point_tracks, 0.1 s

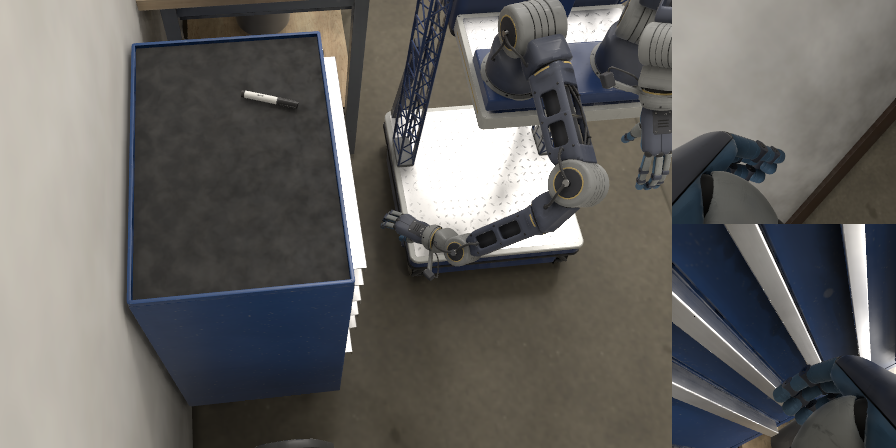R 149 19 1849, -35 6 93, -76 -60 -25, 45, tips 13 11 105, 18 69 106, 3 68 105, -11 68 102. L 543 -114 1304, -3 46 88, -12 -88 46, 81, tips 13 10 103, 18 -89 104, 3 -89 105, -11 -90 102. Camera 1745, 3 -47 -88
0: (413.9, 227.8, 1.737)
1: (402.1, 237.8, 1.857)
2: (383.5, 222.9, 1.841)
3: (0.013, 0.011, 0.105)
4: (0.018, 0.069, 0.106)
5: (0.003, 0.068, 0.105)
6: (-0.011, 0.068, 0.102)
10: (662.2, 121.5, 1.198)
11: (625.1, 137.5, 1.327)
12: (642.1, 184.0, 1.281)
13: (0.013, 0.010, 0.103)
14: (0.018, -0.089, 0.104)
15: (0.003, -0.089, 0.105)
16: (-0.011, -0.090, 0.102)

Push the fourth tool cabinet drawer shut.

0: (415.3, 227.7, 1.736)
1: (403.4, 237.6, 1.856)
2: (384.8, 222.7, 1.840)
3: (0.013, 0.011, 0.104)
4: (0.018, 0.069, 0.105)
10: (662.3, 121.4, 1.198)
11: (625.1, 137.6, 1.328)
12: (642.1, 184.0, 1.281)
